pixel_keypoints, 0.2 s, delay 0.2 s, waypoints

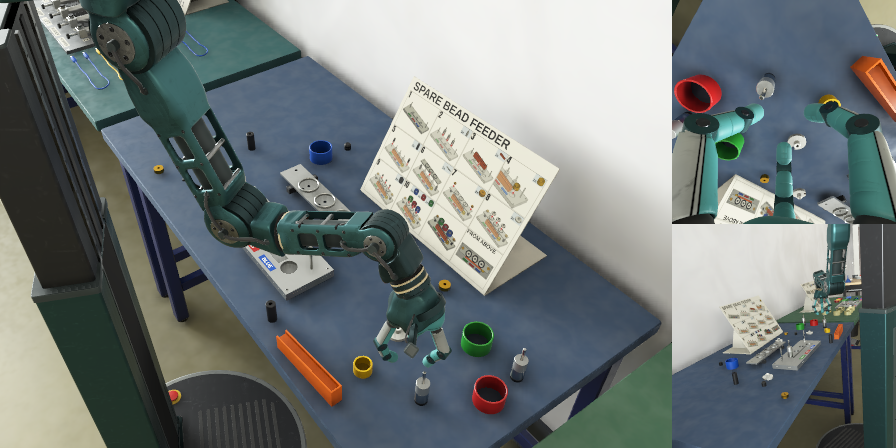R 130 216 1170, 1 72 69, -77 -43 47, 51, tips 0 -34 152, 29 17 152, -29 17 152. Base. Camera 1078, -1 -73 -69

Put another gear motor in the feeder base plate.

R593640481603724482571691482t500501500i500499501m500500500 B500500500
